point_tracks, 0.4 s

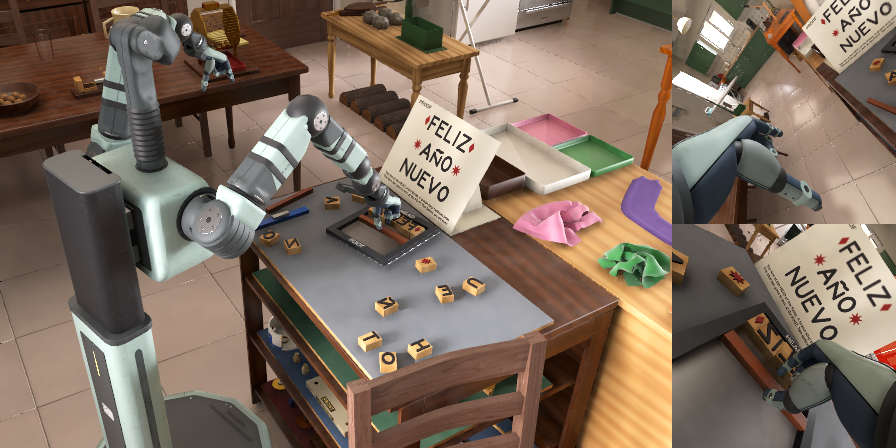R 128 -3 1917, -1 83 55, 67 -41 62, 14, tips 12 20 105, 12 57 105, 6 36 61, -8 33 55. L -325 -388 1982, 0 83 55, -70 39 -59, 60, tips 13 11 103, 13 -88 104, 5 -37 62, -8 -34 55. Base. Camera 1108, 0 -83 -55
0: (385.0, 183.1, 1.850)
1: (379.0, 224.6, 1.906)
2: (386.9, 219.5, 1.927)
3: (0.012, 0.020, 0.105)
4: (0.012, 0.057, 0.105)
5: (0.006, 0.036, 0.061)
6: (-0.008, 0.033, 0.055)
10: (213.3, 39.7, 1.916)
11: (205.4, 86.2, 1.958)
12: (228.7, 78.2, 2.006)
13: (0.013, 0.011, 0.103)
14: (0.013, -0.088, 0.104)
15: (0.005, -0.037, 0.062)
16: (-0.008, -0.034, 0.055)
base: (0.000, 0.000, 0.000)

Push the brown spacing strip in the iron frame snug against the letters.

0: (383.2, 182.0, 1.842)
1: (381.8, 224.5, 1.894)
2: (380.4, 218.0, 1.921)
3: (0.013, 0.022, 0.105)
5: (0.006, 0.036, 0.062)
6: (-0.008, 0.034, 0.055)
10: (213.5, 39.7, 1.915)
11: (205.5, 86.2, 1.957)
12: (228.9, 78.2, 2.005)
13: (0.013, 0.010, 0.103)
14: (0.013, -0.089, 0.104)
15: (0.005, -0.036, 0.062)
16: (-0.009, -0.034, 0.055)
